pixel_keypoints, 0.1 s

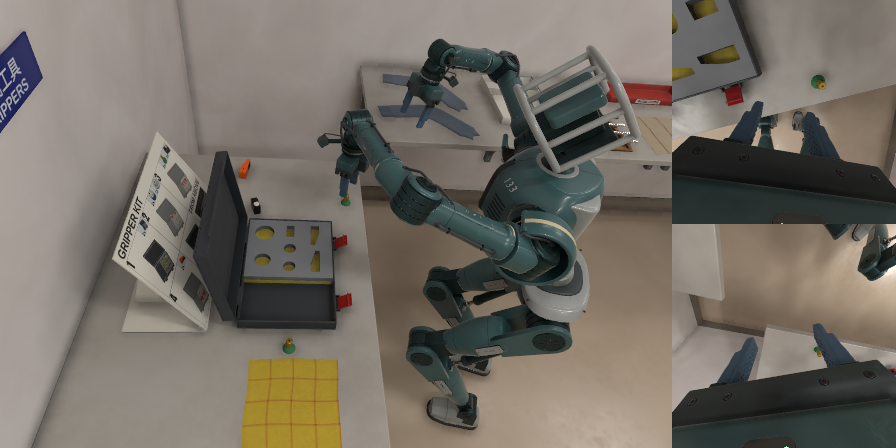R 236 -334 1479, -30 72 62, 49 68 -55, 75. L 35 -105 1325, -9 70 71, 45 -61 65, 55. Base. Camera 999, 9 -70 -71

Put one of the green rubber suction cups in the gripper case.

R594286508570325508583349509 L517389507517430507506452507
